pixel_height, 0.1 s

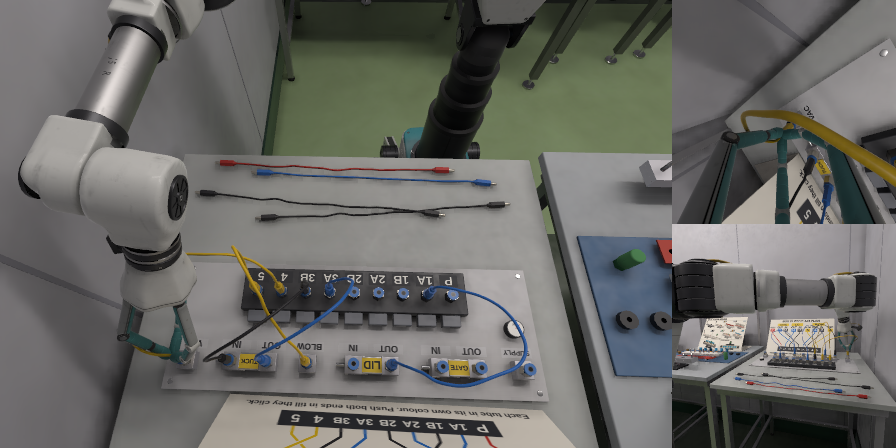R -253 568 62, -19 89 -43, 88 34 33, 0, tips 0 -7 200, 1 1 198, -7 1 199. Base. Camera 654, -1 90 43, 100 1 0

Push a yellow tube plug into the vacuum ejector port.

R176350074501500500500t500511496i493496497m512497497 B500500500
